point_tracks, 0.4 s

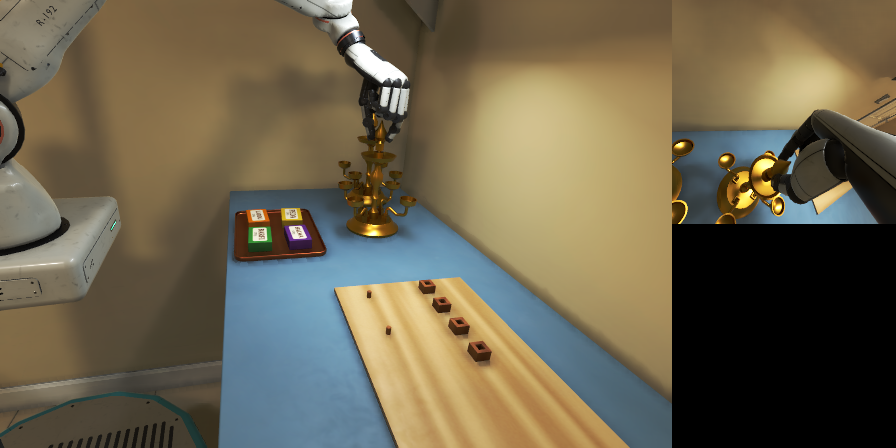R 108 -216 893, -4 92 38, 88 21 -42, 10, tips 20 44 177, 23 87 178, 9 63 98, -14 59 88, -31 58 80. Base. Camera 392, 5 -92 -39
0: (385.2, 77.5, 0.847)
1: (374.5, 131.0, 0.899)
2: (386.4, 132.4, 0.886)
3: (0.020, 0.044, 0.177)
4: (0.023, 0.087, 0.178)
5: (0.009, 0.063, 0.098)
6: (-0.014, 0.059, 0.088)
7: (-0.031, 0.058, 0.080)
base: (0.000, 0.000, 0.000)

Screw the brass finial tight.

0: (385.2, 77.1, 0.847)
1: (373.3, 130.4, 0.901)
2: (387.7, 132.1, 0.885)
3: (0.017, 0.040, 0.177)
4: (0.027, 0.092, 0.178)
5: (0.009, 0.063, 0.097)
7: (-0.030, 0.057, 0.079)
